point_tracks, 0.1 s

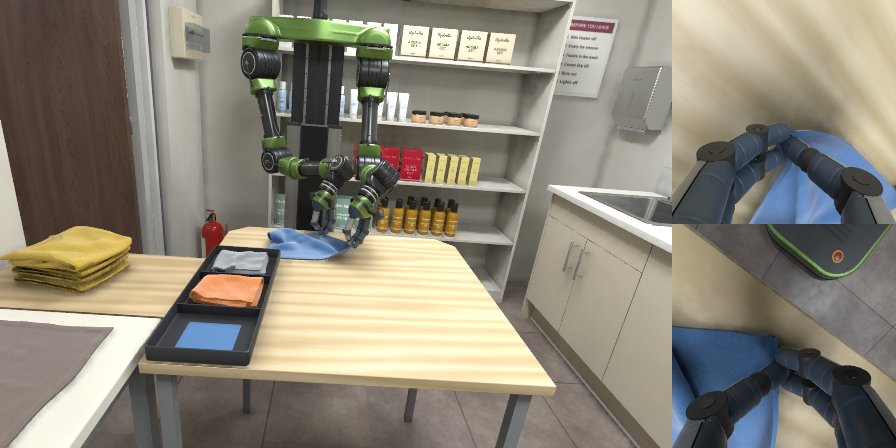R -50 26 1432, -8 94 34, 75 -17 64, 0, tips 0 -4 144, 12 2 146, -12 2 145. L 52 57 1266, -24 93 27, -71 3 -70, 0, tips 0 6 145, 12 -3 147, -12 -4 146. Base. Camera 534, 8 -94 -34
0: (323.3, 198.2, 1.392)
1: (319.0, 230.7, 1.426)
2: (323.2, 229.6, 1.439)
3: (0.000, -0.004, 0.144)
4: (0.012, 0.002, 0.146)
5: (-0.012, 0.002, 0.145)
10: (360.9, 205.5, 1.233)
11: (349.2, 241.2, 1.259)
12: (353.5, 240.9, 1.273)
13: (0.000, 0.006, 0.145)
14: (0.012, -0.003, 0.147)
15: (-0.012, -0.004, 0.146)
base: (0.000, 0.000, 0.000)

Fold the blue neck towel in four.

0: (323.3, 197.5, 1.391)
1: (318.9, 230.0, 1.426)
2: (323.2, 229.0, 1.438)
3: (0.000, 0.017, 0.131)
4: (0.012, -0.015, 0.137)
5: (-0.012, -0.013, 0.136)
10: (360.9, 205.4, 1.233)
11: (349.2, 241.2, 1.259)
12: (353.5, 240.8, 1.273)
13: (0.000, -0.017, 0.131)
14: (0.012, 0.016, 0.136)
15: (-0.012, 0.015, 0.136)
